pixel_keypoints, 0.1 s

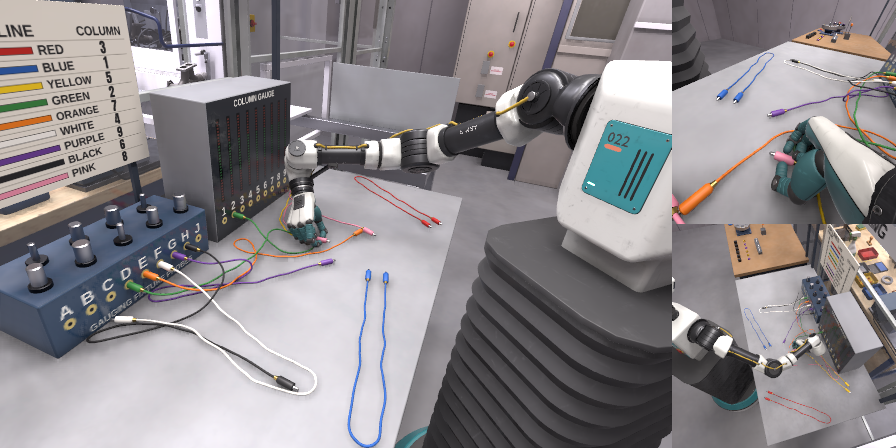R -37 51 975, 41 86 31, -28 44 -85, 6, tips 18 32 106, 18 62 108, 7 43 74, -10 40 66, -21 39 60. Base. Camera 515, 8 -87 -48

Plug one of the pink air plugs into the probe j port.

R465468502485526498483531505t499502500i501495500m499500501r500500501l500500499 B500500500
